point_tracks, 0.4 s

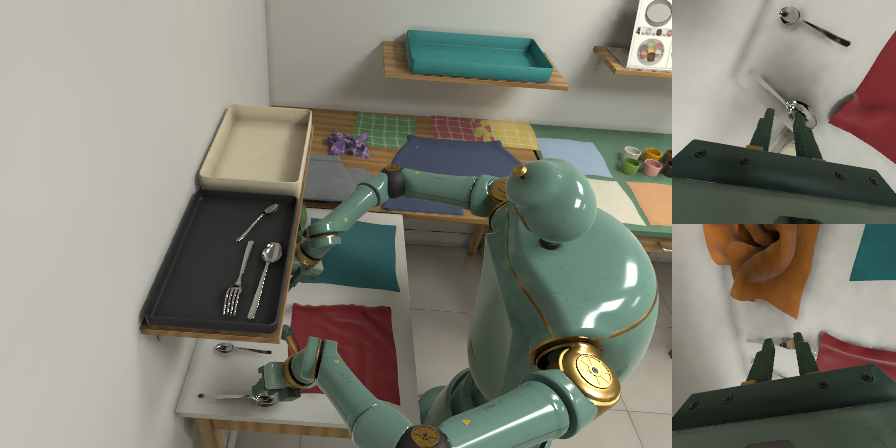R -146 165 1224, -56 66 51, 80 26 54, 28. L -157 363 1010, -60 50 62, 78 20 59, 28. Base. Camera 1028, 5 -73 -68
0: (303.7, 257.2, 1.163)
1: (272.3, 283.5, 1.211)
2: (287.8, 286.9, 1.237)
10: (293.2, 372.3, 0.936)
11: (272.6, 388.7, 1.024)
12: (253.6, 388.9, 0.996)
base: (0.000, 0.000, 0.000)

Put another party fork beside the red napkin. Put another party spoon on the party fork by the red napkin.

0: (304.3, 261.7, 1.155)
1: (272.5, 289.2, 1.199)
2: (286.6, 288.2, 1.233)
10: (292.2, 370.0, 0.942)
11: (271.0, 385.3, 1.031)
12: (253.1, 390.5, 0.997)
